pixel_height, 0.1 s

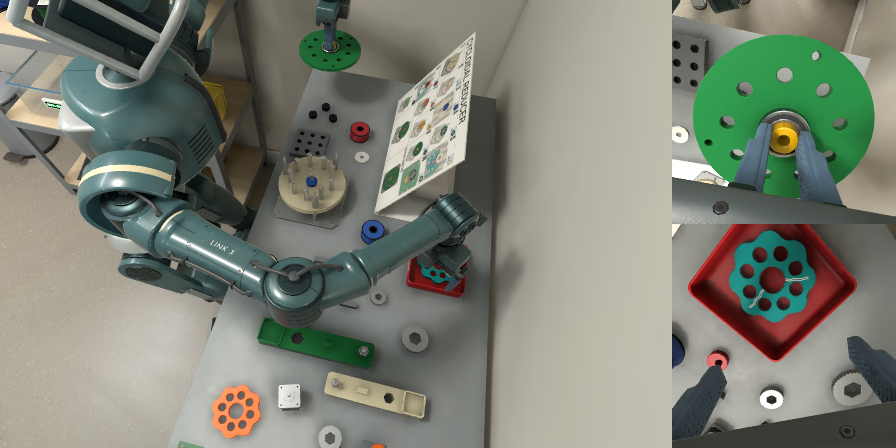R 222 790 362, 1 100 -1, 69 -1 -72, 110. L 6 679 958, 0 100 -1, 25 1 97, 23. Base. Camera 883, 3 86 51, 100 -3 0

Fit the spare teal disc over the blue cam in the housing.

R410282093501490501500 L329040206500500500491 B500500500
